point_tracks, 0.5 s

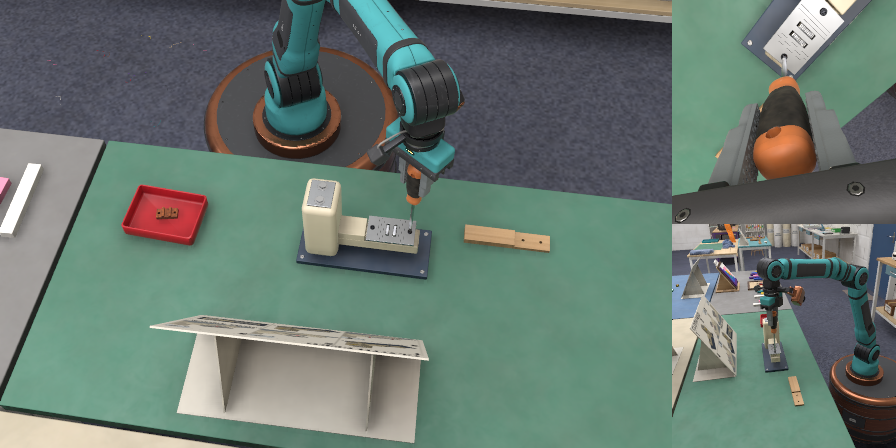R 138 -72 1311, 2 55 83, -71 -58 40, 33. Camera 1295, -2 -55 -83
0: (419.6, 136.7, 1.211)
1: (425.7, 190.1, 1.301)
2: (402.9, 173.1, 1.322)

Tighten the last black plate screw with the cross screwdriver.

0: (419.6, 136.5, 1.215)
1: (412.0, 185.9, 1.309)
2: (416.2, 176.8, 1.320)
